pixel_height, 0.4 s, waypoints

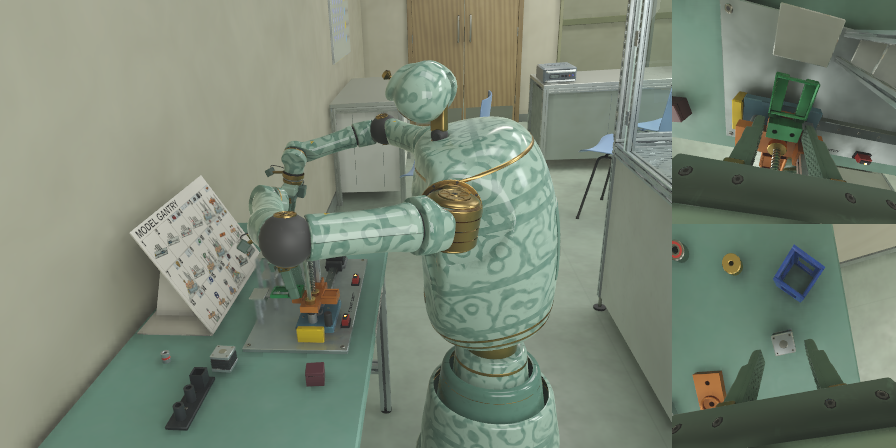R -205 650 1711, -21 98 4, 18 0 98, 50. L -137 605 1132, 19 98 -3, 16 0 99, 46. Base. Camera 704, -3 37 93, 100 8 0

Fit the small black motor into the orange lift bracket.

R288217050 L295285103500500500506 B500500500
